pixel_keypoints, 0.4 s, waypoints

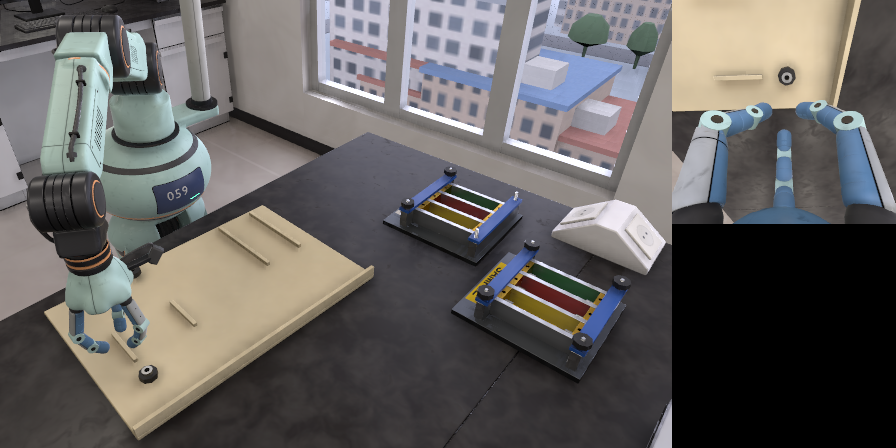R -340 175 809, 1 81 59, 22 57 -79, 32, tips 0 -24 146, 21 12 147, -21 12 146. Base. Camera 733, 0 -82 -58

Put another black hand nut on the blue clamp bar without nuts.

R281594533310662525289692534t500499501i500500500m500500500 B500500500
